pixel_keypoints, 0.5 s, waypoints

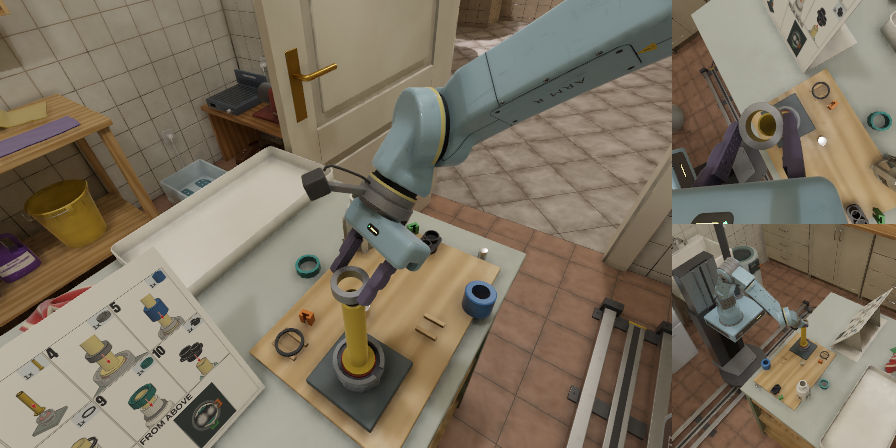R 8 54 438, -50 82 28, -53 -54 65, 47. Camera 603, -9 -73 -68

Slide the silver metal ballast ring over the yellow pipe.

R557453519520594525496552510
